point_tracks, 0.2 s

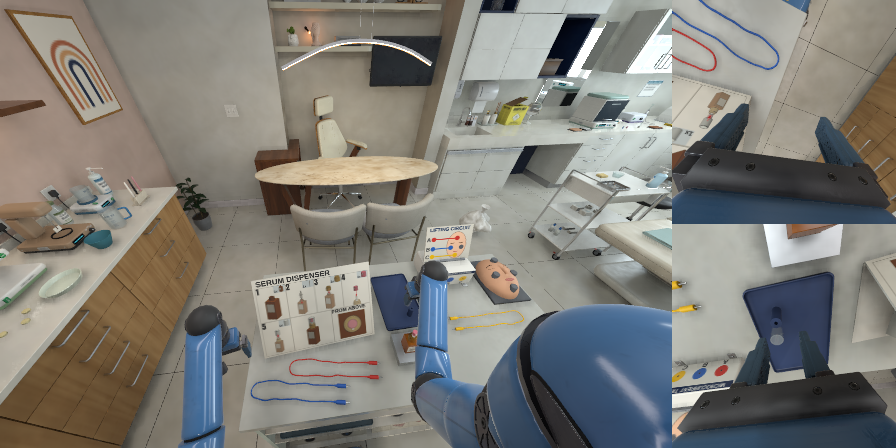R 298 293 866, -3 64 77, -99 9 -11, 43. L -323 411 691, 0 77 63, -95 19 -24, 94. Base. Camera 900, 0 -77 -63
0: (422.1, 285.7, 0.773)
1: (419.7, 297.8, 0.869)
2: (404.2, 299.8, 0.863)
10: (217.2, 338.9, 0.614)
11: (210.2, 362.5, 0.677)
12: (249.5, 350.1, 0.704)
base: (0.000, 0.000, 0.000)

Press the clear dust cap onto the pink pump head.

0: (420.8, 283.3, 0.800)
1: (419.1, 295.7, 0.894)
2: (403.8, 296.7, 0.890)
10: (217.2, 338.9, 0.614)
11: (210.1, 362.6, 0.677)
12: (249.5, 350.1, 0.704)
